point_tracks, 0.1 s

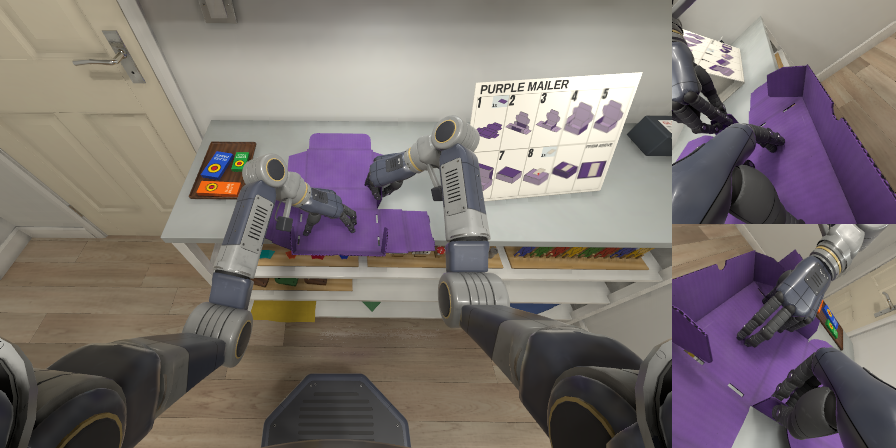R 116 -78 731, 0 36 93, -100 -1 1, 0, tips 14 40 124, 22 52 126, 1 52 125, -9 40 60, -21 40 54. L -18 14 723, 3 56 83, -99 12 -4, 96, tips 15 12 123, 24 -106 124, 7 -106 126, -10 -41 66, -22 -39 59. Base. Head 0 55. Camera 1416, 0 -57 -82
0: (387.6, 167.6, 0.619)
1: (383.5, 192.9, 0.731)
2: (375.8, 192.9, 0.731)
3: (0.014, 0.040, 0.124)
4: (0.022, 0.052, 0.126)
5: (0.001, 0.052, 0.125)
6: (-0.009, 0.040, 0.060)
7: (-0.021, 0.040, 0.054)
10: (325.2, 198.9, 0.623)
11: (305.5, 231.2, 0.720)
12: (350.5, 225.6, 0.725)
13: (0.015, 0.012, 0.123)
14: (0.024, -0.106, 0.124)
15: (0.007, -0.106, 0.126)
16: (-0.010, -0.041, 0.066)
17: (-0.022, -0.039, 0.059)
base: (0.000, 0.000, 0.000)
head: (0.001, 0.962)

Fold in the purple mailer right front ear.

0: (388.7, 180.4, 0.606)
1: (384.0, 198.2, 0.723)
2: (376.2, 198.1, 0.723)
3: (0.019, 0.072, 0.107)
4: (0.019, 0.033, 0.117)
5: (0.005, 0.037, 0.116)
6: (-0.009, 0.041, 0.057)
7: (-0.021, 0.041, 0.052)
10: (327.1, 202.4, 0.634)
11: (305.8, 234.1, 0.728)
12: (350.3, 229.3, 0.737)
13: (0.015, 0.010, 0.124)
14: (0.024, -0.107, 0.125)
15: (0.005, -0.112, 0.126)
16: (-0.010, -0.041, 0.065)
17: (-0.021, -0.039, 0.059)
